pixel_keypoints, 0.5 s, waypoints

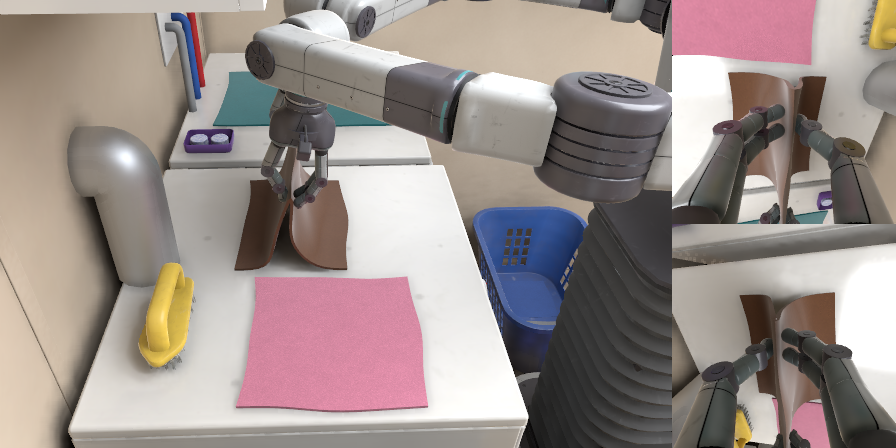R -67 -156 1034, -14 79 60, 99 10 10, 4, tips 0 -16 147, 12 5 148, -12 5 148. L -63 -47 889, -14 79 60, -99 -11 -10, 5, tips 0 15 147, 12 -7 148, -12 -6 148. Camera 631, 0 -79 -61

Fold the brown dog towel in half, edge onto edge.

R448233471423326468433331470t500514495i500490496m500490496 L442304465412407462425413465t500486494i500510496m500510496
